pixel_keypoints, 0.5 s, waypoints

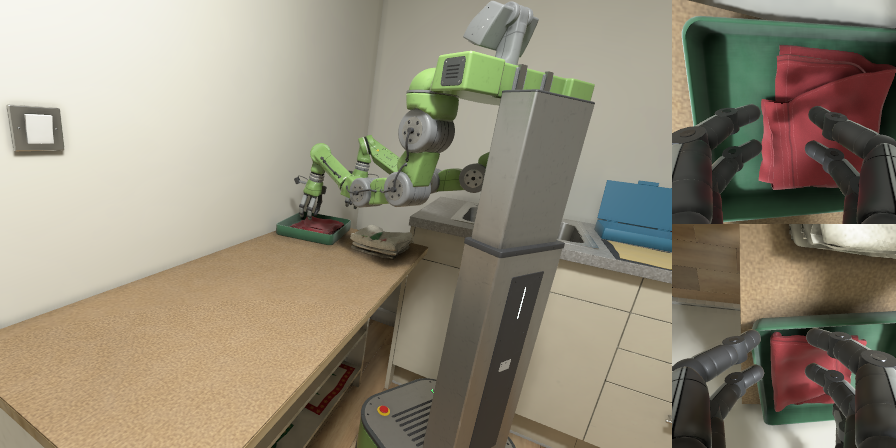R 75 -88 1533, -22 94 25, -32 18 -93, 40, tips 18 -28 147, 18 28 147, -18 28 147, -18 -28 146. L -112 -44 1473, -22 88 41, 33 -33 88, 42, tips 18 29 146, 18 -29 147, -18 -29 146, -18 29 147. Base. Camera 466, 10 -96 -28

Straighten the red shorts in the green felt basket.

R523428500t500500500i500500500m500500500r500499500 L484445493482484484478489490t500499500i500501500m500501500r500499500 B500499500
